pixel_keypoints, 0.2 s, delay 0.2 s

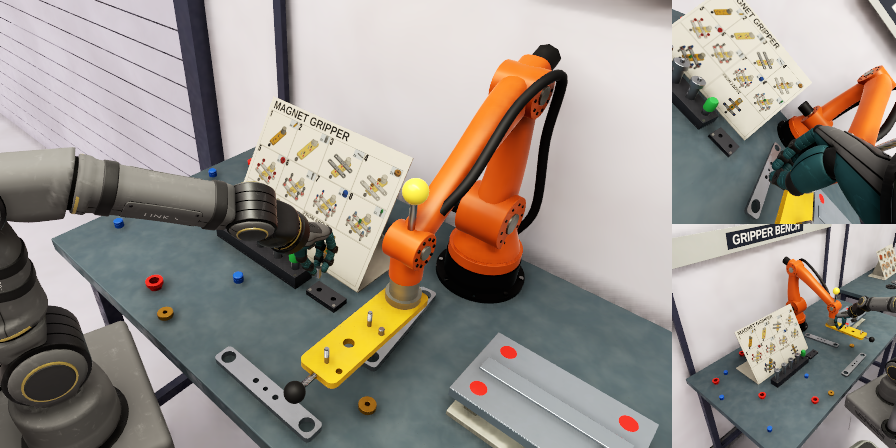R -33 71 870, 7 77 63, 68 -50 54, 2, tips 13 34 104, 18 46 105, 4 50 106. Base. Camera 782, 1 -80 -60

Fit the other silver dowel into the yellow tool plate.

R484529393487624404495614402t500502499i500501500m500498499 B500500500
